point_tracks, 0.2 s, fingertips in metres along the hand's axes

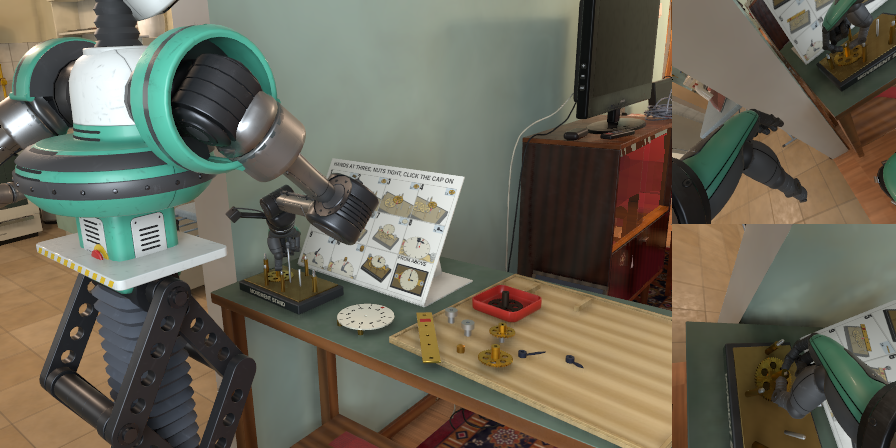R -134 108 1451, 6 95 30, -8 -29 95, 4, tips 19 32 107, 19 58 109, 7 45 63, -10 42 56, -22 42 51. L -432 49 1455, 4 95 29, -68 24 -69, 96, tips 15 12 123, 21 -106 124, 4 -106 125, -13 -107 122, -28 -104 102. Base. Camera 1390, -5 -96 -29
0: (274.4, 220.3, 1.416)
1: (279.0, 269.8, 1.440)
2: (279.1, 266.2, 1.463)
3 thumb: (0.019, 0.032, 0.107)
4 index: (0.019, 0.058, 0.109)
5 middle: (0.007, 0.045, 0.063)
6 ring: (-0.010, 0.042, 0.056)
7 little: (-0.022, 0.042, 0.051)
10: (148.7, 195.2, 1.419)
11: (133.5, 250.2, 1.414)
12: (176.2, 237.2, 1.495)
13 thumb: (0.015, 0.012, 0.123)
14 index: (0.021, -0.106, 0.124)
15 middle: (0.004, -0.106, 0.125)
16 ring: (-0.013, -0.107, 0.122)
17 little: (-0.028, -0.104, 0.102)
base: (0.000, 0.000, 0.000)

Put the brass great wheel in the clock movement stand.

0: (274.7, 219.9, 1.416)
1: (279.2, 269.7, 1.438)
2: (279.3, 265.6, 1.464)
3 thumb: (0.018, 0.029, 0.107)
4 index: (0.020, 0.059, 0.109)
7 little: (-0.021, 0.041, 0.051)
10: (148.8, 195.2, 1.419)
11: (133.6, 250.1, 1.414)
12: (176.3, 237.2, 1.495)
